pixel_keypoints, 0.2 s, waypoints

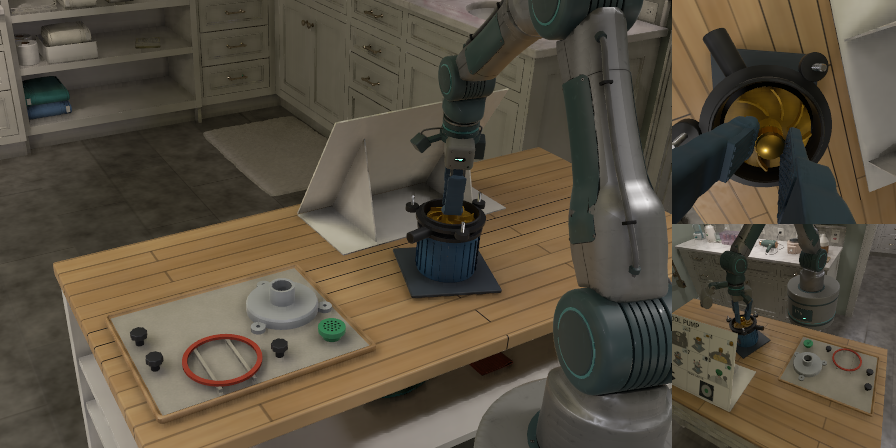R 213 -43 1454, -1 80 59, 10 -59 80, 24. Camera 805, 2 -88 -48

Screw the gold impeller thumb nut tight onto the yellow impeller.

R619378500613470504622457494
